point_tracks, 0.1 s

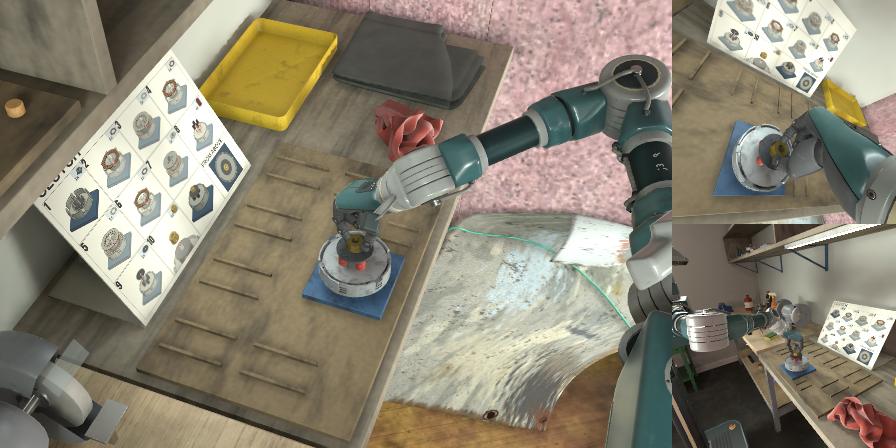R 33 25 1297, 0 68 73, -78 -46 42, 10, tips 15 30 125, 15 66 126, 6 43 74, -10 40 66, -22 39 59. Base. Camera 1084, 0 -68 -73
0: (356.8, 186.0, 1.209)
1: (362.4, 242.6, 1.291)
2: (348.1, 234.2, 1.304)
3: (0.015, 0.030, 0.125)
4: (0.015, 0.066, 0.126)
5: (0.006, 0.043, 0.074)
6: (-0.010, 0.040, 0.066)
7: (-0.022, 0.039, 0.059)
base: (0.000, 0.000, 0.000)

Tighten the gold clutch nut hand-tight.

0: (357.0, 186.6, 1.210)
1: (359.3, 242.6, 1.292)
2: (351.6, 235.4, 1.303)
3: (0.017, 0.043, 0.121)
4: (0.017, 0.053, 0.122)
5: (0.006, 0.043, 0.071)
6: (-0.010, 0.040, 0.063)
7: (-0.021, 0.039, 0.056)
